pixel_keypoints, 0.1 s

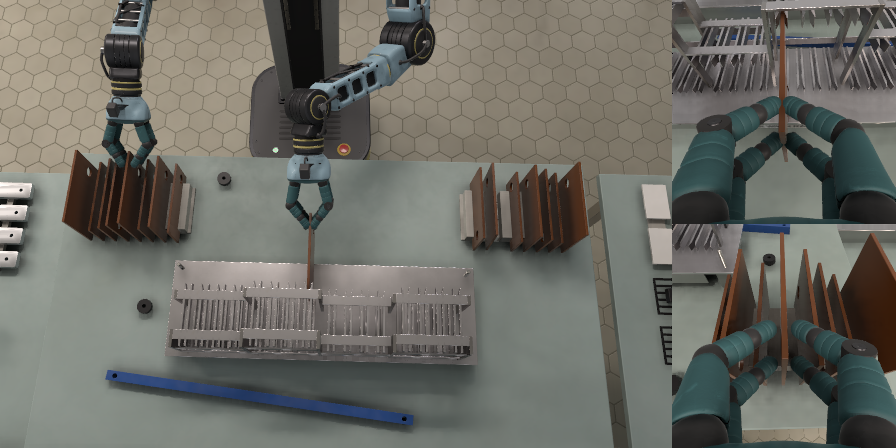R -436 -137 1217, -5 95 30, -100 -5 0, 11, tips 19 -14 131, 19 14 131, -19 14 131, -19 -14 131. L -51 -7 1128, 1 96 27, -100 -1 6, 0, tips 19 5 130, 19 -9 130, -19 -7 131, -19 7 130. Base. Camera 1243, -1 -31 -95

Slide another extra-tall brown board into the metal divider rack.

R292318500304404500286402500t500499500i500500500m500500500r500500500 L471439488468529489478529489t500478486i500536473m500535473r500465473 B500500500
